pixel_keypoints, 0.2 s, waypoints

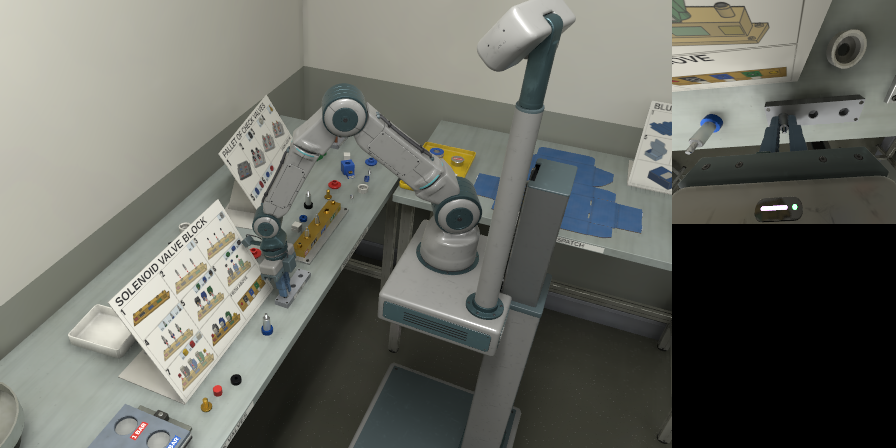R -138 178 1608, 15 83 54, 40 -55 74, 12. Base. Camera 1148, 1 -80 -60

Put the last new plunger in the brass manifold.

R440534492447592495450585490 B500500500
